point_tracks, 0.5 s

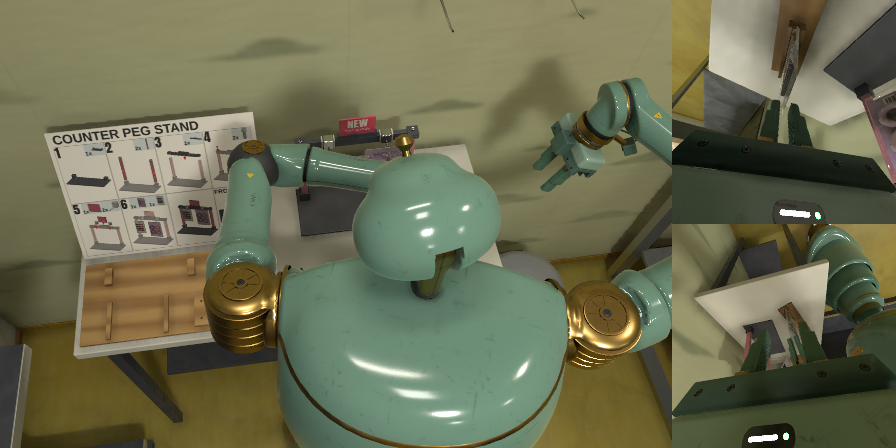R 405 -95 1191, -37 52 77, 14 85 -51, 40. L 221 -11 1279, 38 29 88, -46 -76 45, 13. Base. Camera 1232, 0 -51 -86
0: (585.8, 135.5, 1.099)
1: (538.8, 161.8, 1.206)
2: (548.4, 187.1, 1.176)
10: (426.4, 199.0, 1.173)
11: (436.5, 211.7, 1.286)
12: (445.1, 223.7, 1.271)
base: (0.000, 0.000, 0.000)

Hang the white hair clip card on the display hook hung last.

0: (585.7, 135.4, 1.098)
1: (538.8, 161.8, 1.206)
2: (548.4, 187.0, 1.176)
10: (427.4, 200.4, 1.184)
11: (437.5, 213.3, 1.297)
12: (446.1, 225.2, 1.282)
